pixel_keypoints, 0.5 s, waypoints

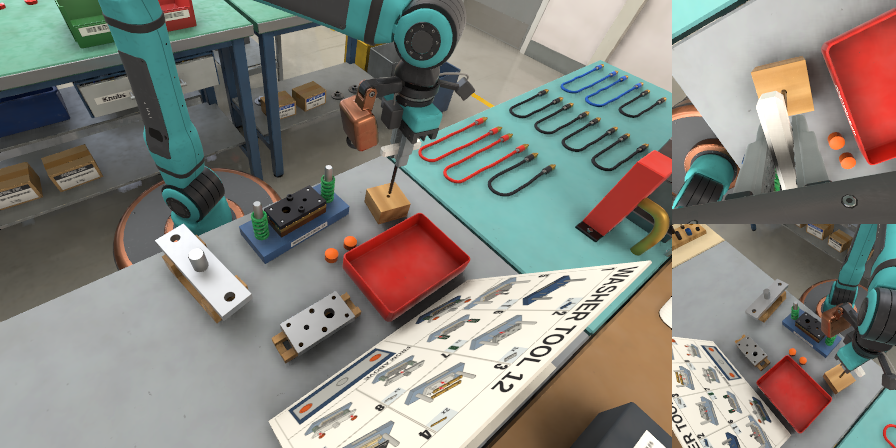R 117 -128 661, -6 63 78, 38 73 -57, 15. Camera 575, 6 -63 -77

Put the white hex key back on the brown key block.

R574319515557399506562409520
